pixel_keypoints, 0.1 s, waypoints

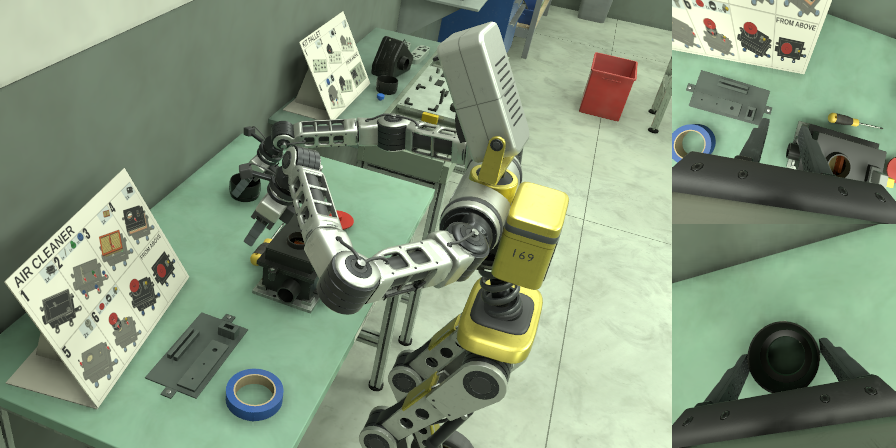R -253 -112 1976, -55 58 60, 36 -49 79, 94. L -168 19 1465, -49 64 59, 30 -51 81, 41. Base. Camera 1075, 11 -82 -56

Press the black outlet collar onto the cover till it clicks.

R430398500402450505417428495 L444455500424501500413523500 B500500500
